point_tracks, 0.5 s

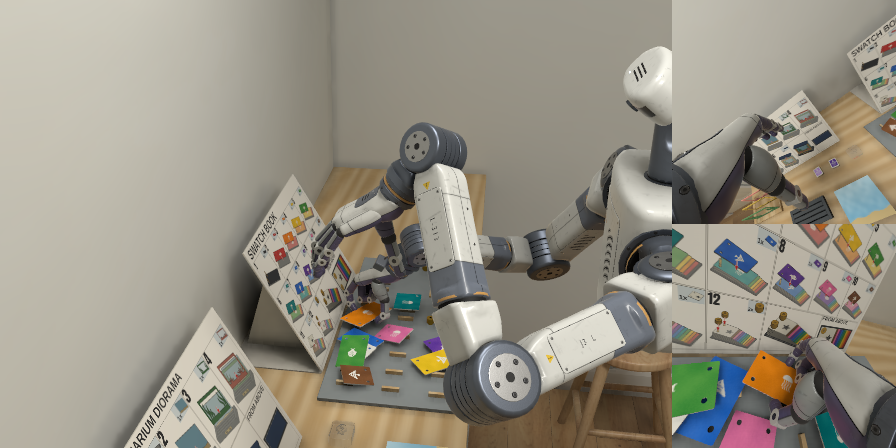R 66 203 1898, -11 95 29, -74 -27 62, 35, tips 15 12 117, 16 80 115, 6 44 63, -10 42 57, -22 41 51. L 37 64 1280, 2 91 42, 98 7 -18, 96, tips 15 12 123, 21 -106 124, 4 -106 125, -13 -107 122, -28 -104 102. Base. Camera 1015, -2 -91 -42
0: (371.0, 263.9, 1.863)
1: (374.1, 318.6, 1.881)
2: (355.4, 310.2, 1.915)
3: (0.015, 0.012, 0.117)
4: (0.016, 0.080, 0.115)
5: (0.006, 0.044, 0.063)
6: (-0.010, 0.042, 0.057)
7: (-0.022, 0.041, 0.051)
10: (359.1, 192.0, 1.230)
11: (398.0, 268.5, 1.270)
12: (321.8, 262.7, 1.291)
13: (0.015, 0.012, 0.123)
14: (0.021, -0.106, 0.124)
15: (0.004, -0.106, 0.125)
16: (-0.013, -0.107, 0.122)
17: (-0.028, -0.104, 0.102)
base: (0.000, 0.000, 0.000)

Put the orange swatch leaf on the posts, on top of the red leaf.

0: (371.4, 253.0, 1.851)
1: (374.0, 307.9, 1.870)
2: (356.0, 300.1, 1.903)
3: (0.016, 0.014, 0.110)
4: (0.016, 0.078, 0.108)
5: (0.006, 0.044, 0.075)
6: (-0.010, 0.040, 0.066)
7: (-0.021, 0.039, 0.060)
10: (359.3, 192.1, 1.229)
11: (398.1, 268.5, 1.270)
12: (321.9, 262.8, 1.291)
